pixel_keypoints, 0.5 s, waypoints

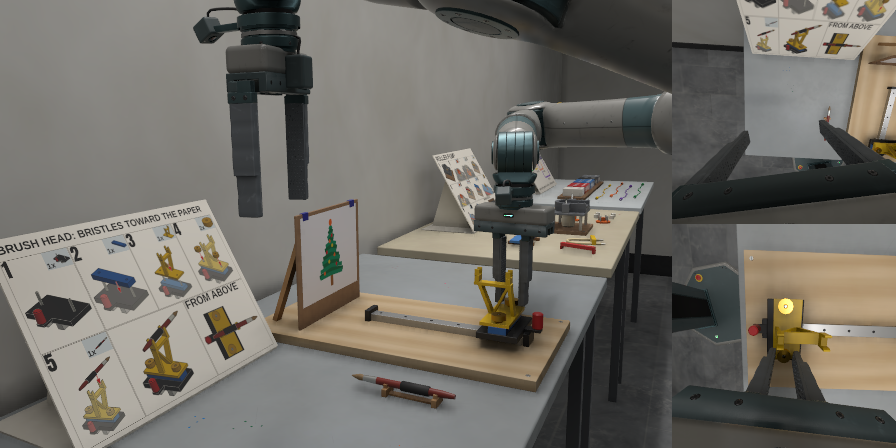R 316 131 1101, 3 98 18, -81 -8 58, 31. L -69 -31 714, 3 98 17, 31 -17 94, 128. Base. Camera 1214, -3 -98 -18

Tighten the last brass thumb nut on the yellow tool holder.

R675509500675610505672605496 L435302500 B500500500
